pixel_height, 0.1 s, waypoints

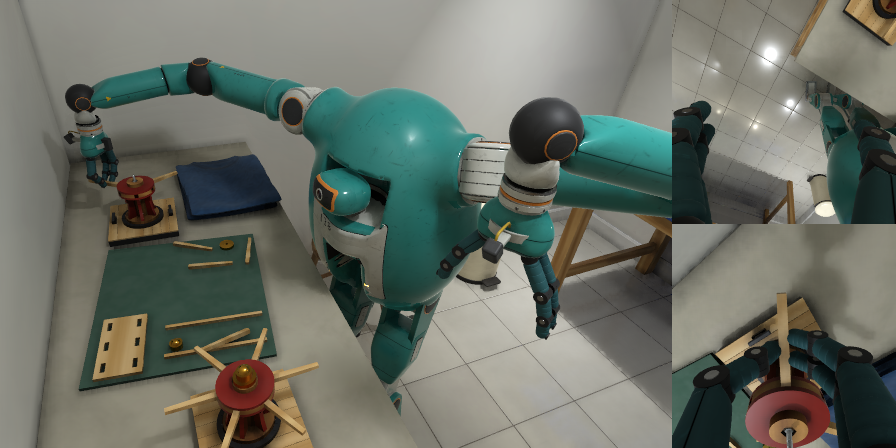R -610 659 1126, -1 100 4, 17 -4 98, 4, tips 0 -11 145, 12 10 146, -12 11 146. L 230 426 462, 0 100 0, -75 0 66, 126, tips 0 75 145, 12 -74 147, -12 -74 147. Base. Camera 792, 2 57 82, 100 -4 0

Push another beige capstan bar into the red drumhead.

R106180133500500500496t500511495i500491496m500490496 L492294367 B500500500
